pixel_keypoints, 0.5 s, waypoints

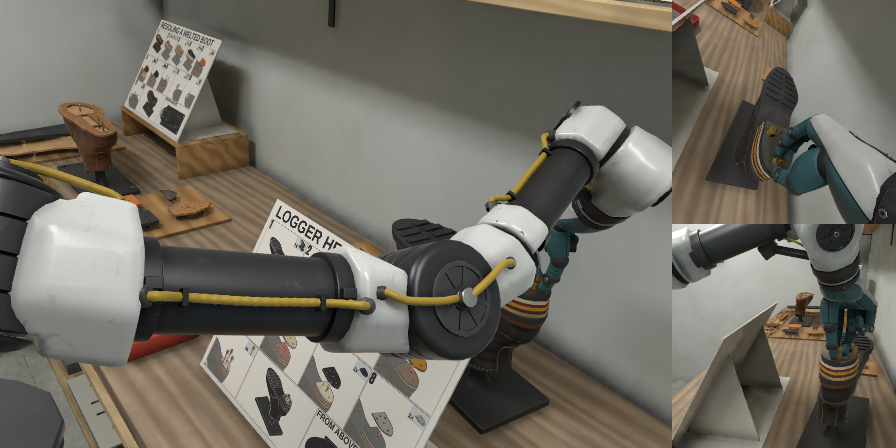R 276 74 831, -4 90 44, -27 -43 86, 13, tips 15 32 124, 24 59 125, 6 60 124, -10 41 66, -21 40 59. Base. Camera 658, 4 -90 -44

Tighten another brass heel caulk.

R717460500700585506699574493t501513496i499494498m500495498r500500495l501501496 B500500500
